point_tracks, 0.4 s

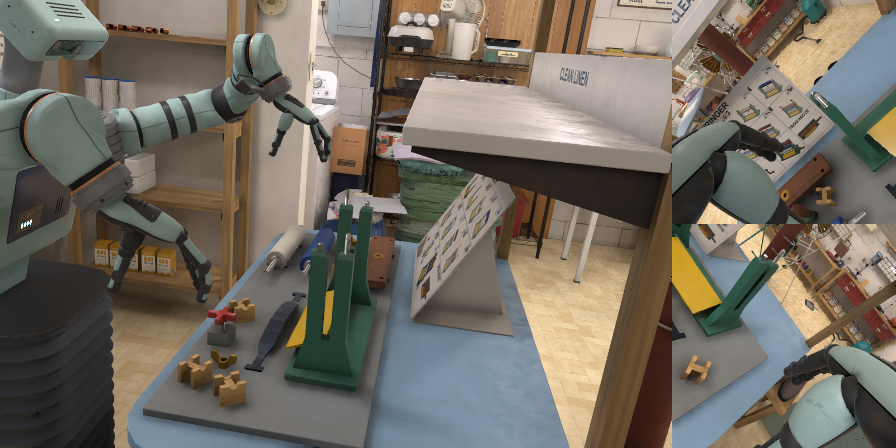R -204 73 666, -8 95 30, 99 6 8, 81, tips 13 -10 103, 18 89 104, 3 90 105. L -73 -135 1124, -8 95 30, -99 -11 8, 81, tips 13 10 103, 18 -89 104, 3 -90 105. Base. Camera 504, 8 -95 -30
0: (156.3, 185.4, 0.630)
1: (112.3, 284.5, 0.662)
2: (201.8, 289.2, 0.670)
3: (0.013, -0.010, 0.103)
4: (0.018, 0.089, 0.104)
5: (0.003, 0.090, 0.105)
10: (301.5, 89.9, 1.088)
11: (271.9, 150.5, 1.129)
12: (323.1, 155.9, 1.120)
13: (0.013, 0.010, 0.103)
14: (0.018, -0.089, 0.104)
15: (0.003, -0.090, 0.105)
base: (0.000, 0.000, 0.000)

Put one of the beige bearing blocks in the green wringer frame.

0: (155.8, 188.3, 0.626)
1: (111.6, 287.7, 0.658)
2: (201.6, 292.5, 0.666)
5: (0.003, 0.089, 0.105)
10: (302.0, 90.1, 1.083)
11: (272.2, 150.8, 1.124)
12: (323.7, 156.3, 1.115)
base: (0.039, -0.023, -0.050)
